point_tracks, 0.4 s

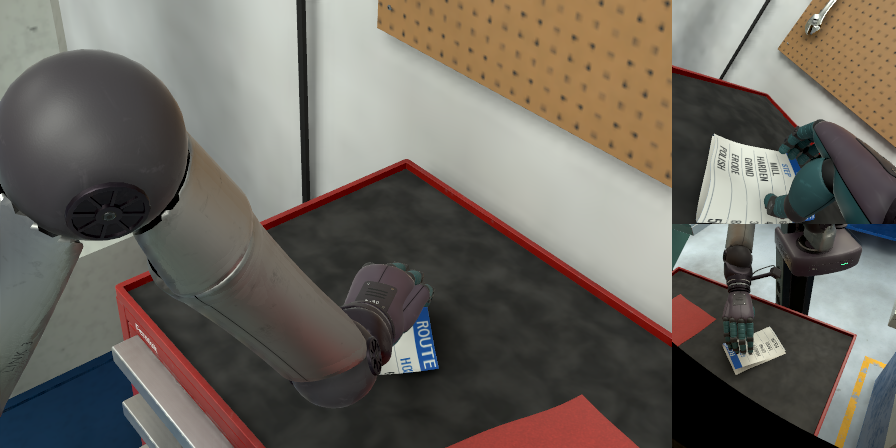R 46 111 998, 14 46 87, 30 -86 41, 54, tips 15 12 124, 21 81 125, 4 81 125, -13 81 122, -28 84 109. Camera 720, 1 -80 -60
0: (365.9, 279.2, 0.893)
1: (367.8, 355.5, 0.982)
2: (387.1, 294.3, 1.013)
3: (0.015, 0.012, 0.124)
4: (0.021, 0.081, 0.125)
5: (0.004, 0.081, 0.125)
6: (-0.013, 0.081, 0.122)
7: (-0.028, 0.084, 0.109)

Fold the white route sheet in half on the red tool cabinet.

0: (356.9, 282.9, 0.900)
1: (363.8, 361.9, 0.987)
2: (403.4, 304.0, 1.010)
3: (0.016, 0.009, 0.124)
4: (0.021, 0.079, 0.125)
5: (0.004, 0.079, 0.125)
6: (-0.013, 0.079, 0.122)
7: (-0.028, 0.082, 0.109)
